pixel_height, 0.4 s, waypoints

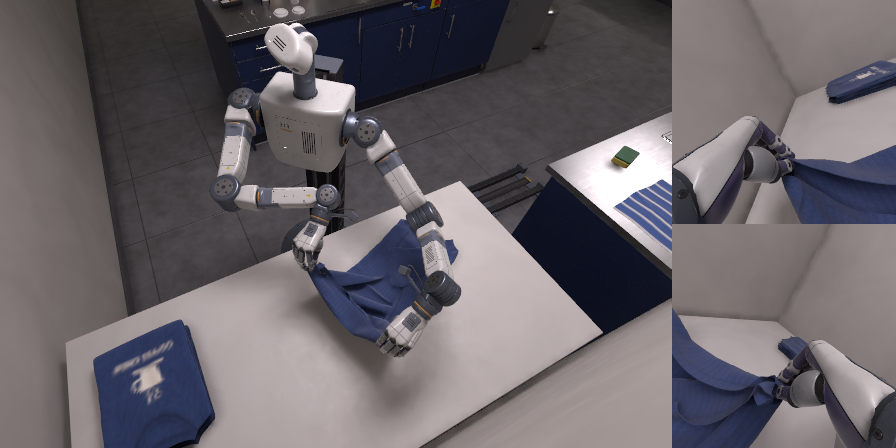R -79 981 546, -6 90 -43, -53 -40 -75, 0, tips 13 36 126, 20 51 126, 3 51 127, -13 46 122, -28 49 109. L 123 980 311, -40 90 -18, 58 40 71, 0, tips 16 -40 125, 22 -51 126, 4 -48 126, -12 -47 122, -28 -49 110. Base. Camera 1183, 0 81 59, 100 0 0

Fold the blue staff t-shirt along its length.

R306262199501511499500t503523492i500490496m501493496r500500500l500500500 L367344199501512499500t500483494i498511496m500504498r500500500l500499500 B500500500
